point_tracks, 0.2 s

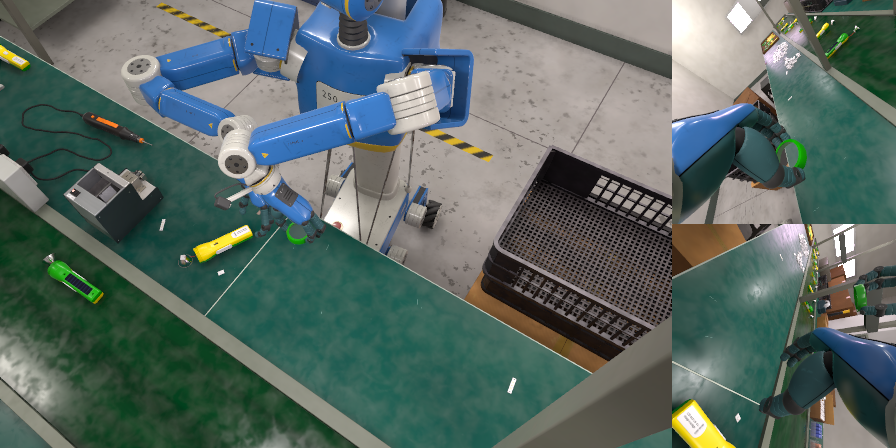R -204 -8 1295, -30 72 63, 64 64 -42, 65, tips 15 7 124, 21 87 125, 4 87 125. L -80 16 1113, 6 51 86, -91 -34 26, 45, tips 15 -16 125, 21 -75 125, 4 -76 125. Base. Camera 2023, -5 -51 -86
0: (262.1, 182.1, 1.220)
1: (241.7, 208.6, 1.313)
2: (261.6, 230.8, 1.277)
3: (0.015, 0.007, 0.124)
4: (0.021, 0.087, 0.125)
5: (0.004, 0.087, 0.125)
10: (289.6, 199.4, 1.010)
11: (283.6, 225.6, 1.121)
12: (310.8, 236.0, 1.105)
13: (0.015, -0.016, 0.125)
14: (0.021, -0.075, 0.125)
15: (0.004, -0.076, 0.125)
base: (0.000, 0.000, 0.000)

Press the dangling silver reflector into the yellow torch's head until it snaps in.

0: (262.1, 182.0, 1.220)
1: (241.7, 208.6, 1.313)
2: (261.5, 230.7, 1.278)
3: (0.016, 0.007, 0.124)
4: (0.021, 0.088, 0.125)
10: (289.5, 199.3, 1.010)
11: (286.4, 226.7, 1.120)
12: (307.5, 234.7, 1.107)
13: (0.017, -0.037, 0.121)
14: (0.020, -0.062, 0.123)
15: (0.005, -0.067, 0.123)
base: (0.016, -0.012, -0.076)
